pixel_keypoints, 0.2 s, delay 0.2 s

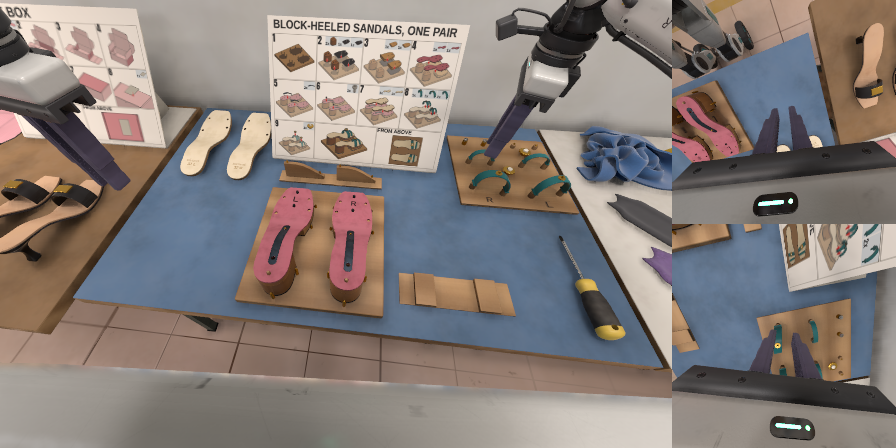R 324 -161 532, -2 54 84, 44 -75 49, 29. L -343 -71 394, 0 57 82, -95 -25 17, 19. Head 3 55. Camera 462, 0 -58 -82

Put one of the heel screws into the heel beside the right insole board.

R693296522650385529657369518 L201316500
